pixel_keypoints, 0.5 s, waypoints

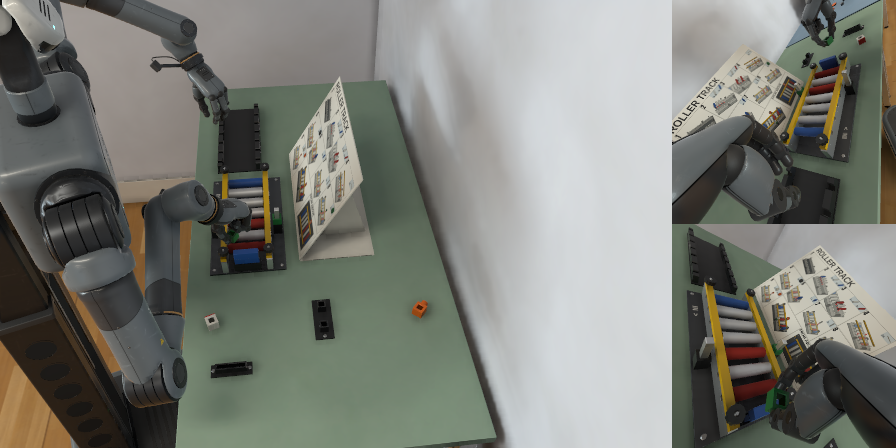R -240 24 1378, 0 70 72, 66 -54 52, 8, tips 16 29 123, 25 62 124, 6 45 64, -14 43 56. L -343 -301 1633, 0 69 72, -80 -43 41, 24, tips 17 -27 123, 25 -67 125, 6 -67 125, -13 -40 67. Base. Camera 1932, 1 -69 -72

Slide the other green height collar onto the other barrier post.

R369417568375475565378467564t503515496i499487495m500500500r500500500 L369281500370332501383342499t500501500i500500500r500500500 B500500500
